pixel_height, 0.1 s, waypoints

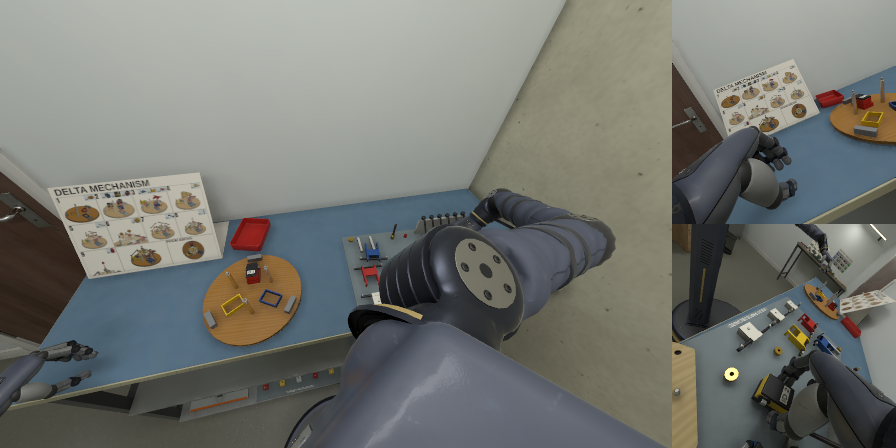R 394 623 465, 0 100 0, -95 0 -32, 42, tips 15 18 124, 23 75 125, 6 76 126, -10 40 66, -21 39 60. L -545 562 120, 27 88 38, 19 34 -92, 20, tips 15 -30 124, 21 -64 126, 4 -64 125, -12 -65 122, -27 -67 110. Base. Head -55 46. Camera 663, 0 72 70, 100 0 0

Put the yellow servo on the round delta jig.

R450252041500499500490t500506500i500495500m500495500r500499500l500500500 L084364102500500500499t500500500i500500500m500501500r500498500l500499500 B500500499 E502500
